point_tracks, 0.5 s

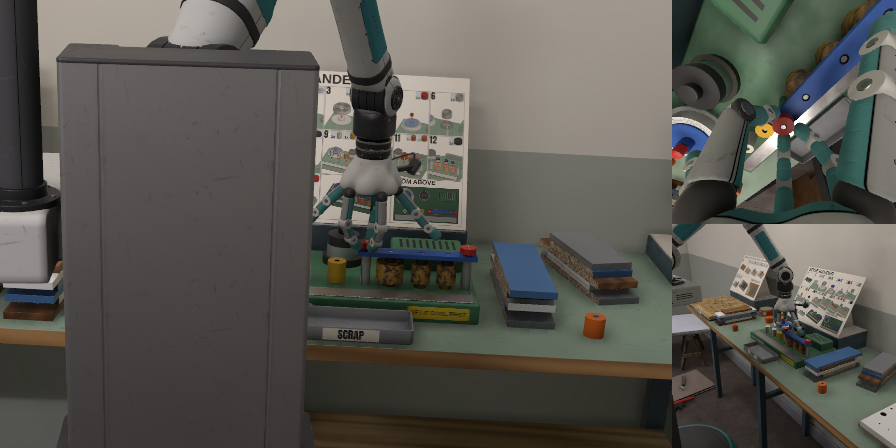R 54 27 1772, -5 95 31, -26 29 -92, 26, tips 0 -22 146, 111 -36 131, 12 17 147, -12 17 147, -113 -37 129. Base. Camera 646, 5 -95 -31
0: (370.7, 171.3, 1.734)
1: (369.7, 234.9, 1.793)
2: (363.4, 243.0, 1.750)
3: (0.000, -0.022, 0.146)
4: (0.111, -0.036, 0.131)
5: (0.012, 0.017, 0.147)
6: (-0.012, 0.017, 0.147)
7: (-0.113, -0.037, 0.129)
base: (0.000, 0.000, 0.000)

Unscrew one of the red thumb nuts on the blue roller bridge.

0: (370.5, 171.2, 1.735)
1: (361.9, 236.6, 1.782)
2: (371.6, 241.2, 1.761)
3: (0.000, -0.005, 0.138)
4: (0.104, -0.034, 0.137)
5: (0.003, 0.004, 0.139)
6: (-0.003, 0.005, 0.139)
7: (-0.106, -0.034, 0.135)
